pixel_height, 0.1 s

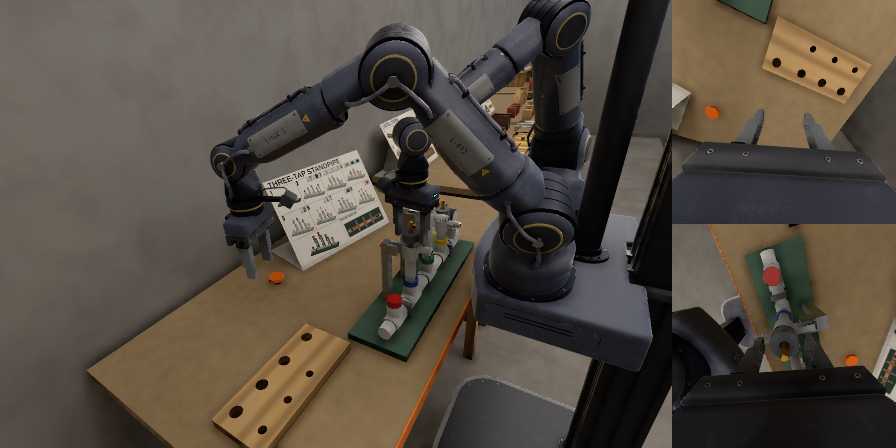R 137 402 718, 0 100 0, -71 0 70, 56. L -193 387 617, 0 100 1, -28 1 -96, 56. Base. Camera 628, -4 45 89, 100 9 0

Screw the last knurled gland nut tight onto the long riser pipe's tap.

R410218262500499500508 L259262241 B500500500
